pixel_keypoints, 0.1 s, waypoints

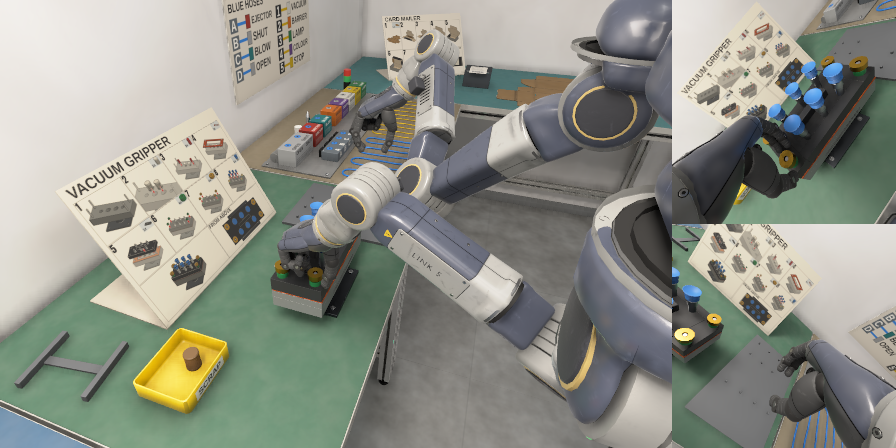R 86 -178 966, -1 82 57, -97 -13 18, 37, tips 15 21 124, 24 73 125, 6 73 126, -10 41 66, -22 39 60. L -37 85 715, 0 82 57, 75 38 -55, 35, tips 16 -22 124, 24 -72 125, 6 -72 125, -10 -40 65, -22 -40 57. Base. Camera 1411, 0 -82 -57

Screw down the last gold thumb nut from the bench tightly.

R540305499550385499523381501t500499500i500500499m500500500r500500500l501500500 L476484501495577512462566490t500501500i500500499m500500500r500500502l500500501 B500500500
